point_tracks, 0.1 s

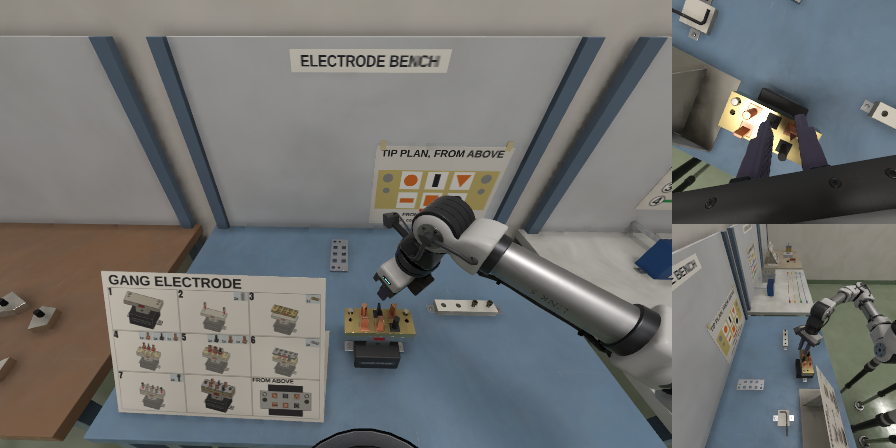R 111 136 526, -17 61 78, 80 -38 47, 25. Base. Camera 630, 0 -78 -63
0: (411.6, 260.0, 0.432)
1: (380.4, 294.1, 0.515)
2: (395.8, 283.2, 0.536)
base: (0.000, 0.000, 0.000)

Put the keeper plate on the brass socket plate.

0: (392.8, 248.7, 0.482)
1: (366.1, 283.4, 0.562)
2: (387.6, 272.3, 0.586)
